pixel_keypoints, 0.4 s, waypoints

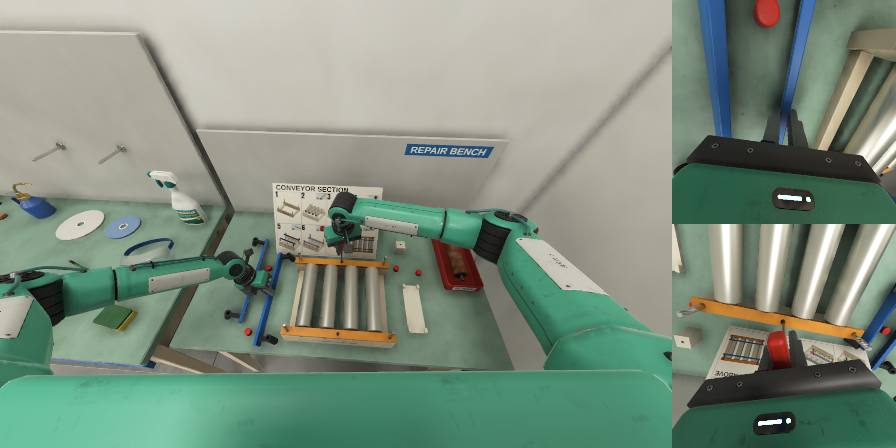R 21 92 776, 0 65 76, -95 23 -20, 15. L -245 253 826, 37 62 70, 93 -19 -32, 11. Base. Camera 1674, 0 -65 -76

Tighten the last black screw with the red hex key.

R506505499506534502504541495 L412579500436600502431601498 B500500500
